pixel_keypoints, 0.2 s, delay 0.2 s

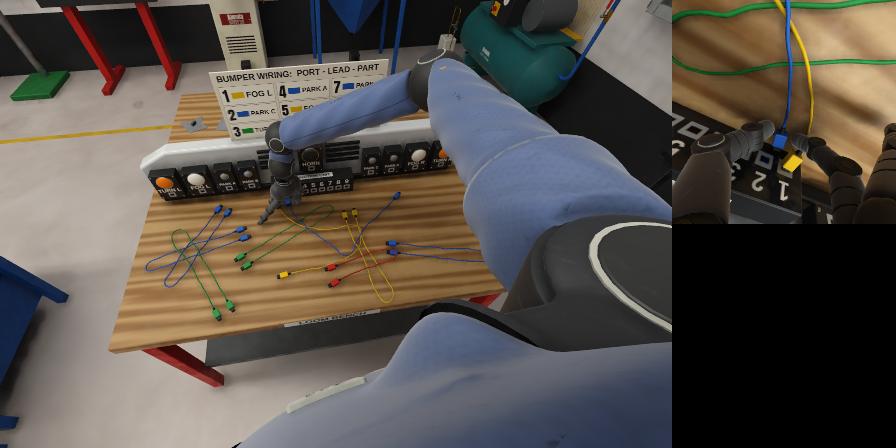R -180 -75 1142, -6 39 92, -83 49 -26, 75, tips 0 -24 177, 15 126 155, -15 21 177. Base. Head -30 53. Camera 1749, 0 -60 -80

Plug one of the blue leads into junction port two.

R450447503462463502444478505t500506500i500500500m500495500 B500500500
